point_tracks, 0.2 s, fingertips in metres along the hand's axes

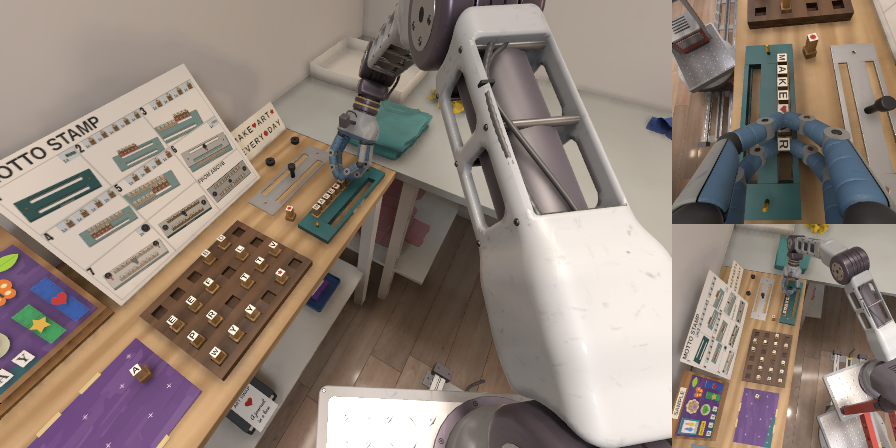R 19 -122 779, -30 88 36, -83 -43 36, 0, tips 18 -5 145, 18 5 145, -18 12 147, -18 -12 146. Base. Head 2 52. Camera 578, 0 -61 -79
0: (359.1, 124.0, 0.736)
1: (346.3, 174.4, 0.776)
2: (339.5, 171.3, 0.783)
3 thumb: (0.018, -0.005, 0.145)
4 index: (0.018, 0.005, 0.145)
5 middle: (-0.018, 0.012, 0.147)
6 ring: (-0.018, -0.012, 0.146)
base: (0.000, 0.000, 0.000)
head: (0.040, 0.910)

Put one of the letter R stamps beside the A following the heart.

0: (358.2, 126.4, 0.738)
1: (345.4, 176.5, 0.778)
2: (338.6, 173.4, 0.786)
3 thumb: (0.018, -0.005, 0.144)
4 index: (0.018, 0.002, 0.143)
5 middle: (-0.018, 0.003, 0.144)
6 ring: (-0.018, -0.003, 0.143)
head: (0.042, 0.910)
